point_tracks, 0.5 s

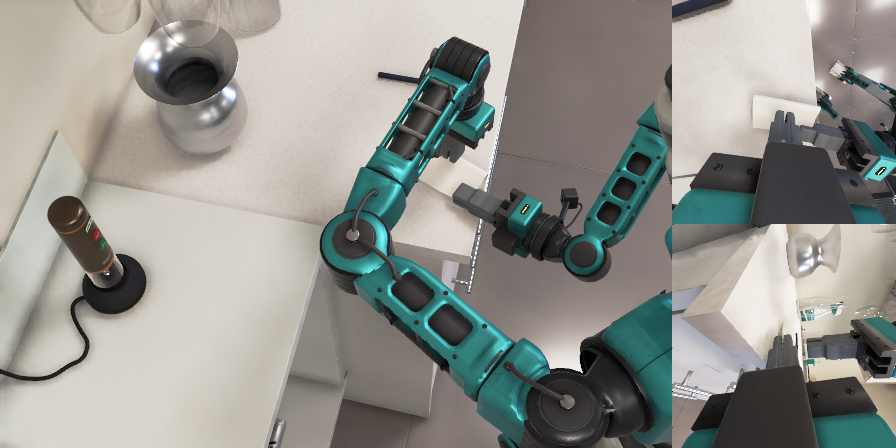R 195 -43 1413, -78 -44 45, -17 -53 -83, 2. L 178 -112 1405, 6 46 88, 79 51 -32, 3. Camera 2168, -6 -46 -89
0: (531.9, 229.8, 1.360)
1: (463.4, 198.6, 1.422)
2: (462.6, 190.7, 1.404)
10: (456.8, 103.1, 1.299)
11: (458.8, 152.5, 1.401)
12: (446.3, 145.2, 1.409)

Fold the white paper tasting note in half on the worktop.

0: (531.8, 230.0, 1.361)
1: (463.4, 198.8, 1.423)
2: (462.6, 191.3, 1.406)
10: (462.3, 102.3, 1.313)
11: (464.9, 151.7, 1.415)
12: (450.5, 143.3, 1.423)
